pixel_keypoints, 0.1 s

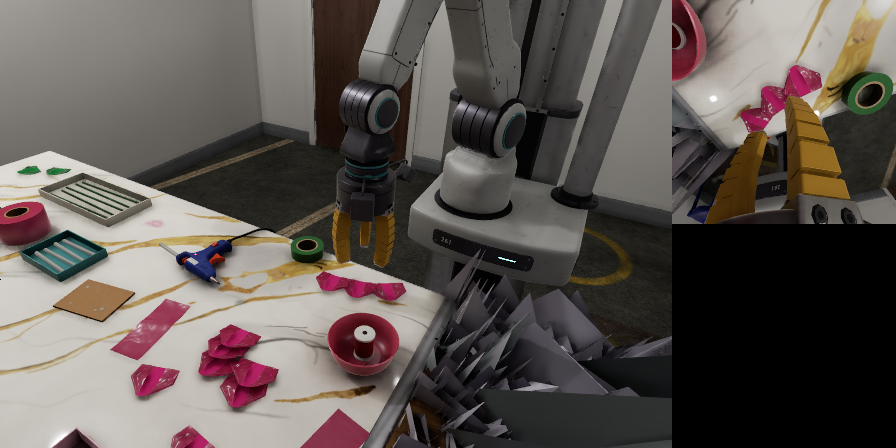R 45 50 694, 0 85 53, -78 -33 53, 48. Camera 466, 0 -85 -53

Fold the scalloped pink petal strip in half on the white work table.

R529450505542556506511535502
